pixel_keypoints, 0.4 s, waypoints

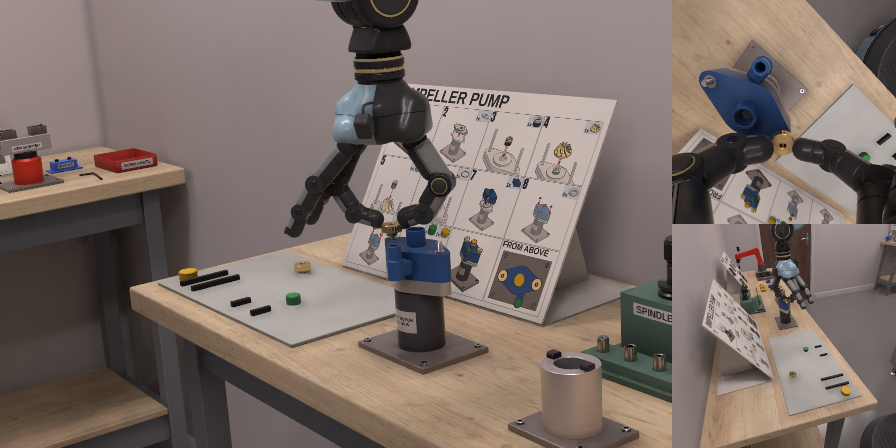R 66 1 1359, 8 97 24, -95 0 33, 17, tips 0 -22 158, 30 113 166, 0 18 160, -30 114 166. Base. Camera 1334, -8 -97 -24

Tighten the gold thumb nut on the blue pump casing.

R546356499569501499538501500t500499500i500500500m500503500r500500500 B500500500
